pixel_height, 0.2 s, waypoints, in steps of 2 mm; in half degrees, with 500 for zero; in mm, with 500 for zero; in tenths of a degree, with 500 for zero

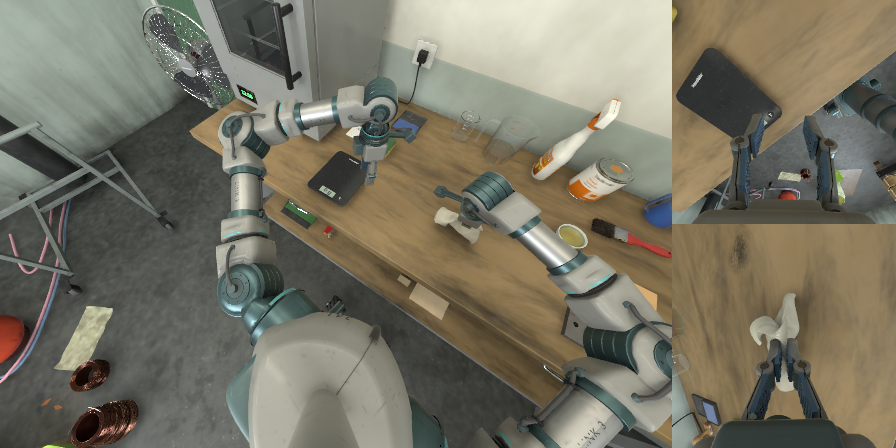R 379 568 299, 37 91 19, -54 38 -75, 5. L 89 508 426, 0 100 0, 14 0 -99, 48. Base. Camera 1589, 0 89 46, 100 0 0

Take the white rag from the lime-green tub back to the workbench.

R465236496512497502495 L366172541 B500500500
